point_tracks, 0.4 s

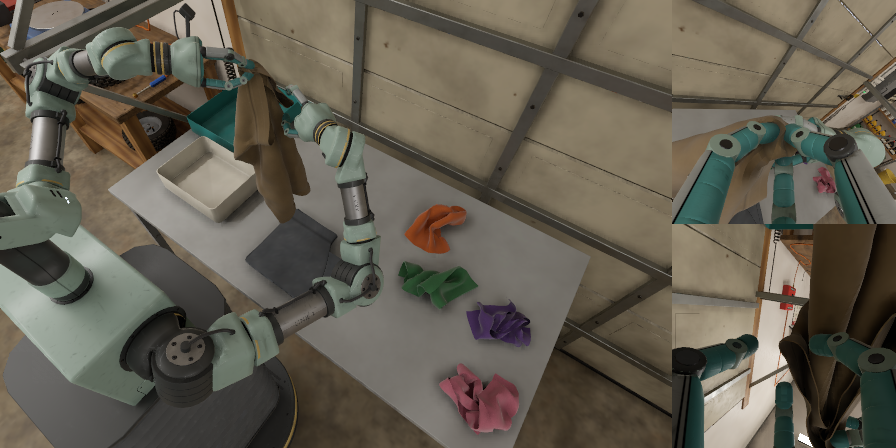R -97 -285 908, -49 -58 65, -85 15 -50, 53, tips 0 -35 147, 30 17 146, -30 17 146. L -190 -334 807, 93 -5 37, 35 -18 -92, 3, tips 0 7 147, 9 -8 148, -9 -5 147. Base. Camera 1959, 0 -56 -83
0: (317.3, 124.9, 0.830)
1: (308.0, 104.5, 0.927)
2: (280.5, 104.3, 0.890)
3: (0.000, -0.035, 0.147)
4: (0.030, 0.017, 0.146)
5: (-0.030, 0.017, 0.146)
10: (185.4, 60.2, 0.763)
11: (246.6, 63.1, 0.796)
12: (245.1, 69.3, 0.818)
13: (0.000, 0.007, 0.147)
14: (0.009, -0.008, 0.148)
15: (-0.009, -0.005, 0.147)
base: (0.000, 0.000, 0.000)

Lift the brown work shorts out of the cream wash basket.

0: (324.8, 125.7, 0.841)
1: (314.8, 105.5, 0.938)
2: (287.8, 105.4, 0.901)
4: (0.030, 0.018, 0.147)
5: (-0.030, 0.018, 0.146)
10: (185.3, 60.1, 0.763)
11: (248.0, 56.5, 0.774)
12: (243.6, 74.9, 0.839)
13: (0.000, -0.027, 0.120)
14: (-0.031, 0.018, 0.105)
15: (0.032, 0.018, 0.105)
